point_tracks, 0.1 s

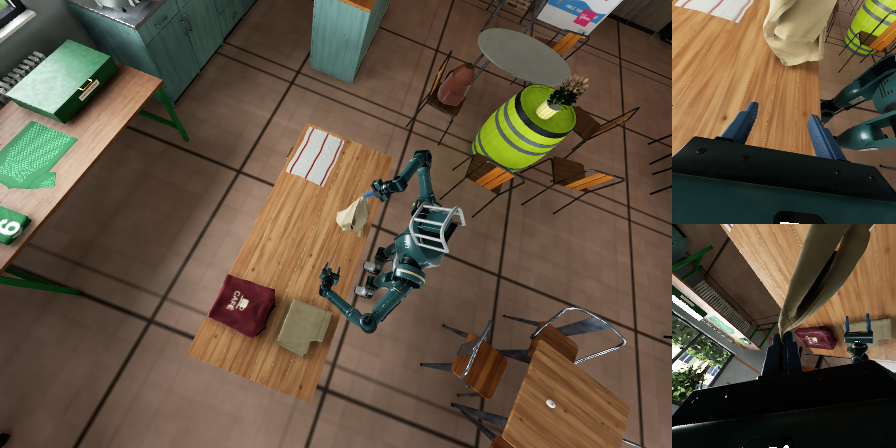R 159 -152 1500, -73 22 65, 54 76 35, 3. L -18 265 1740, 21 -50 84, 92 39 0, 70. Base. Camera 2724, 15 -34 -93
0: (383.6, 188.0, 1.422)
1: (363.7, 193.0, 1.496)
2: (365.8, 196.4, 1.504)
10: (327.6, 278.5, 1.639)
11: (338.7, 268.4, 1.740)
12: (325.4, 262.8, 1.740)
base: (0.000, 0.000, 0.000)

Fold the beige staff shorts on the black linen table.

0: (383.8, 188.0, 1.421)
1: (363.8, 193.0, 1.495)
2: (365.9, 196.3, 1.503)
10: (330.5, 278.2, 1.643)
11: (340.5, 266.8, 1.743)
12: (327.4, 262.2, 1.740)
